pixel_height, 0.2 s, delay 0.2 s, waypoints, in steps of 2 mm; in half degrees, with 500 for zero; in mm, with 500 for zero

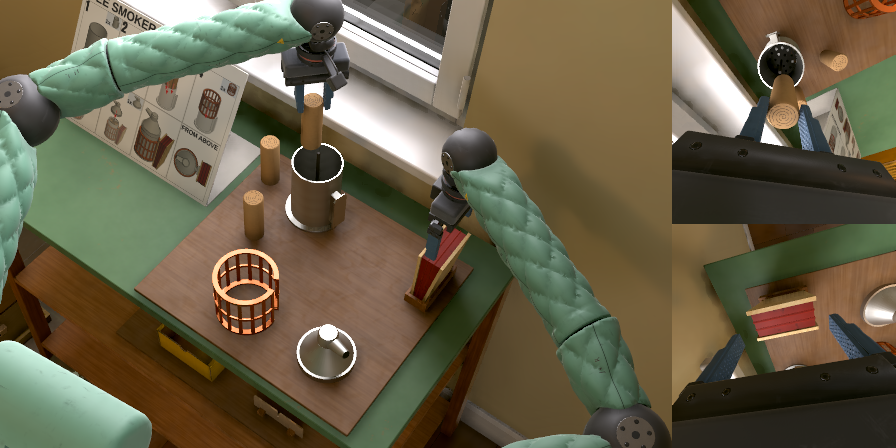R 270 1337 962, 0 100 0, -58 0 -82, 109. L 22 1231 1160, 0 100 0, -98 0 -21, 38. Camera 2320, 4 81 59, 100 -5 0

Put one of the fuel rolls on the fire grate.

R448230492500500499500 L317102543500500500494
